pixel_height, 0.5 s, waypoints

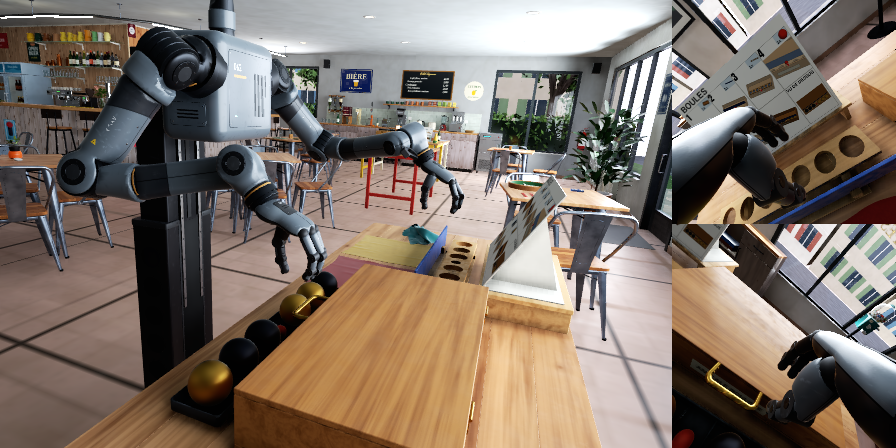R -55 293 760, 8 100 -4, 93 -8 -36, 43, tips 17 18 124, 26 78 125, 6 77 125, -15 78 121. L 315 255 1215, 0 100 0, -94 0 35, 66, tips 17 -7 124, 27 -89 125, 6 -92 124, -16 -89 121. Base. Camera 495, 1 26 97, 100 -6 0

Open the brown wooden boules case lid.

R303279159499502498482t500508500i499487500m500490500r500490500 L437208212501503500487t500495500i500508500m500510500r500508500 B500500500
